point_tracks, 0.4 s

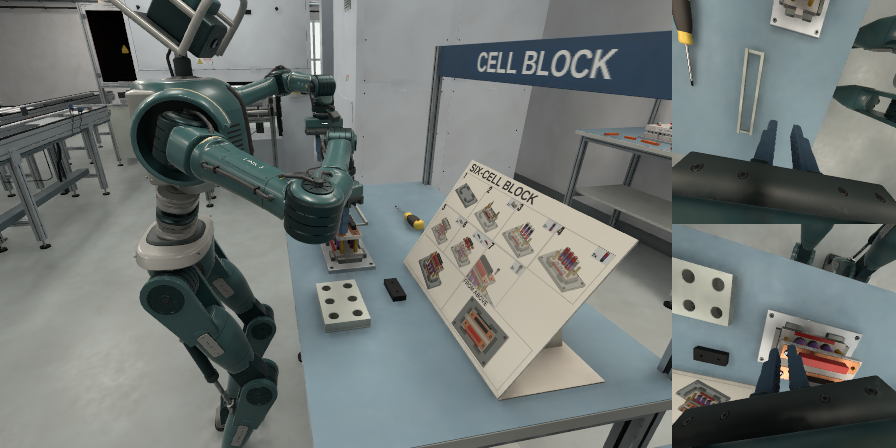R 11 9 891, 1 91 42, -62 -32 71, 12. L -37 -210 1137, 1 91 42, -98 8 -16, 20. Base. Camera 484, -1 -91 -42
0: (339.6, 179.6, 0.841)
1: (343.8, 228.6, 0.880)
2: (335.6, 224.4, 0.902)
10: (322.5, 116.4, 1.087)
11: (316.9, 156.3, 1.134)
12: (329.5, 155.6, 1.140)
base: (0.000, 0.000, 0.000)

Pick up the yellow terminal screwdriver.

0: (342.5, 169.5, 0.799)
1: (350.7, 223.4, 0.828)
2: (334.4, 215.4, 0.870)
10: (322.5, 116.5, 1.087)
11: (316.9, 156.3, 1.134)
12: (329.5, 155.7, 1.140)
